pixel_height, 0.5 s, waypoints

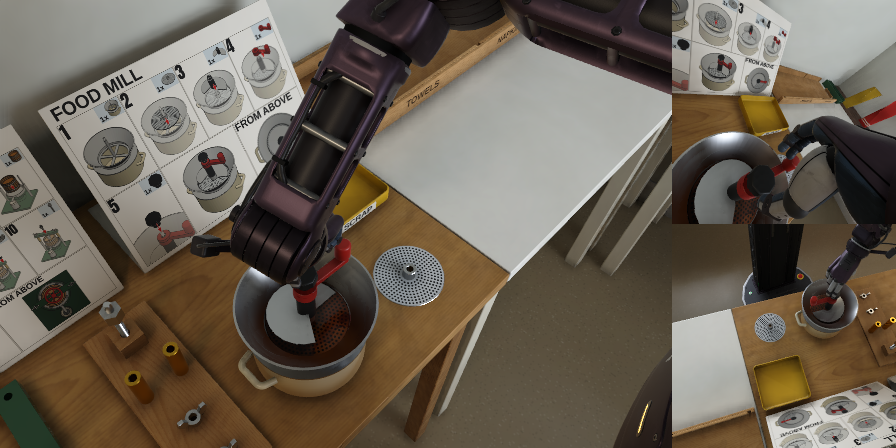R -41 564 380, 0 100 0, 22 0 98, 50, tips 13 8 104, 20 71 105, 5 71 105, -8 34 55, -18 33 50. Base. Camera 804, 0 79 61, 100 0 0

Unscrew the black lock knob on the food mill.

R303269213500518500500t500500500i500500500m500500500r500500500l499500500 B500500500
